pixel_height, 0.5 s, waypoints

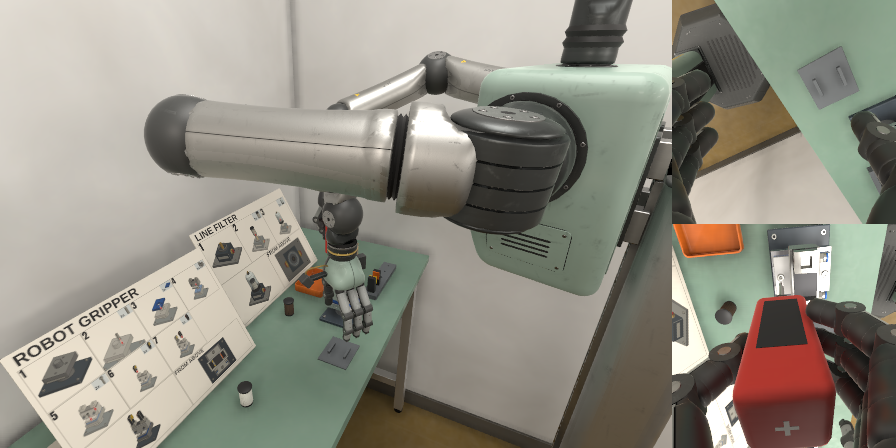R -3 458 888, 0 100 0, 90 0 -44, 36, tips 0 -28 144, 23 24 146, 0 26 147, -23 23 146. L 12 511 628, 0 100 0, -49 0 87, 99, tips 0 59 145, 23 -58 147, 0 -58 147, -23 -58 147. Base. Camera 714, 0 43 90, 100 0 0

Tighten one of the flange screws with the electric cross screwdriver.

R334236252499500500485t500524491i500488497m500485496r500489497 L341313203500500500501t500500500i500500500m500500500r500500500 B500500500
